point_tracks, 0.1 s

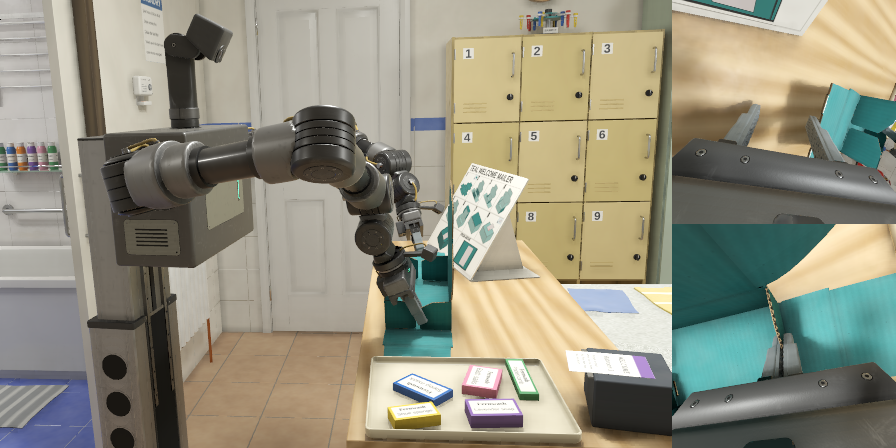R 173 189 1227, 47 84 29, -15 40 -91, 2. L 230 93 1605, 21 92 -32, -13 -30 -95, 65. Base. Camera 472, -3 -98 -20
0: (393.8, 267.8, 1.192)
1: (419.8, 312.7, 1.237)
2: (419.5, 318.6, 1.217)
10: (409.8, 216.6, 1.643)
11: (421.2, 254.0, 1.565)
12: (421.1, 261.6, 1.645)
base: (0.000, 0.000, 0.000)

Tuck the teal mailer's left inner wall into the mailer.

0: (393.9, 265.8, 1.202)
1: (419.7, 312.8, 1.239)
2: (419.4, 317.5, 1.221)
10: (409.5, 218.5, 1.644)
11: (421.1, 252.9, 1.556)
12: (421.2, 263.7, 1.634)
